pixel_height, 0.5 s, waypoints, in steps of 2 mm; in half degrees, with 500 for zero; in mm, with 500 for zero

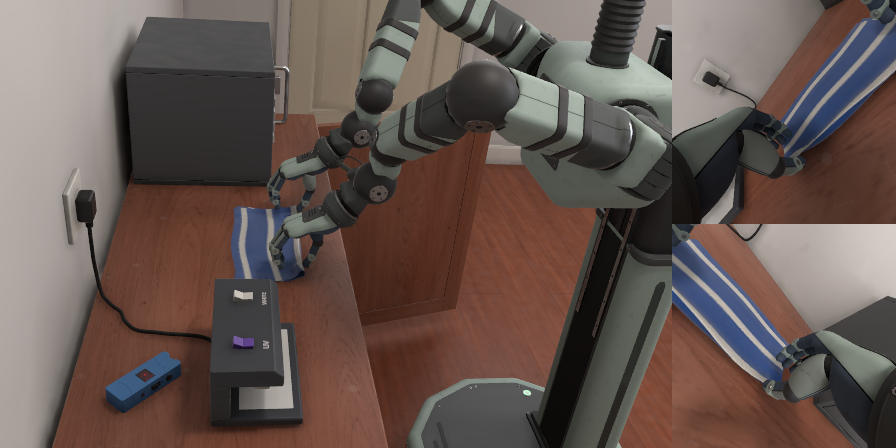R -38 683 1222, -16 99 -1, -98 -16 -8, 30, tips 13 18 104, 18 61 106, 3 61 106, -11 61 102. L -19 683 1031, -15 99 -1, 99 15 7, 30, tips 13 -17 105, 18 -60 105, 3 -60 106, -10 -61 102. Camera 1512, 4 51 86, 100 -8 0

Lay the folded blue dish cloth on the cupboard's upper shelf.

R292193426502500483499t500499499i500500500m500500500r500500500 L297247426501500482499t500500500i500500500m500500500r500500500
